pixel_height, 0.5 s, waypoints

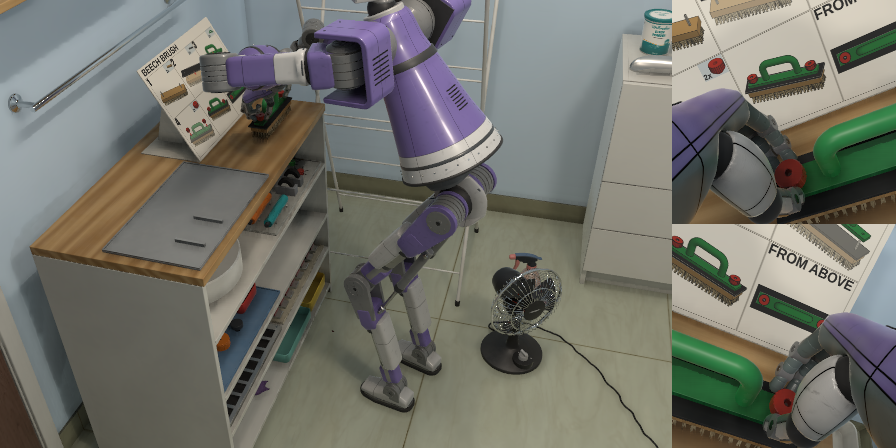R -207 1012 2103, -7 98 -16, -90 0 43, 22, tips 15 28 124, 24 62 125, 7 66 126, -10 40 67. L -254 1013 1950, 2 99 17, 99 1 -17, 20, tips 16 -30 123, 23 -66 125, 6 -63 124, -10 -40 63. Base. Camera 1081, -2 59 81, 100 3 0

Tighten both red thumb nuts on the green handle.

R278092069500586500494t500502499i500499499m500499499r500500498 L258115068500586499485t500499500i500501500m500501500r500500500 B500500500
